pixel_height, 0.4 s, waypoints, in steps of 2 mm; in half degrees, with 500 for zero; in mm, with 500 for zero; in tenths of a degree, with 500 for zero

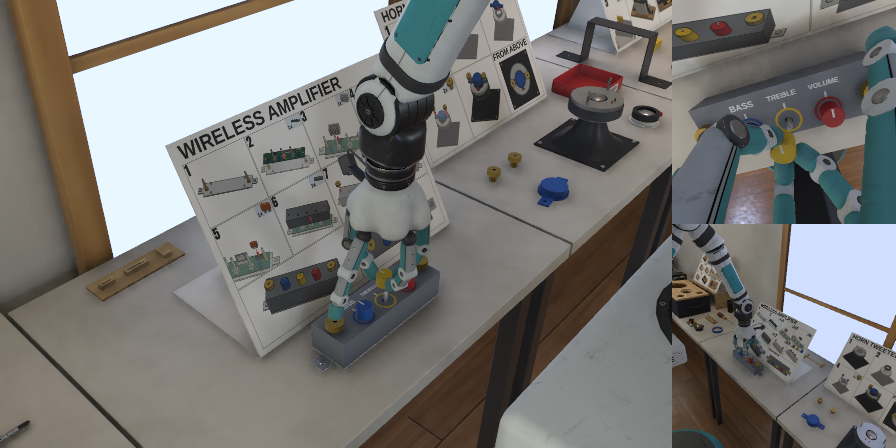R 65 609 738, 0 100 1, 91 0 -41, 14, tips 0 -15 145, 96 -31 142, 9 12 145, -9 13 146, -91 -29 145. Base. Camera 1505, 0 58 81, 100 0 0

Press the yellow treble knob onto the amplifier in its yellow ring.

R386279440500501500486t500522485i500500500m486483485r514483486l500500500 B500500500
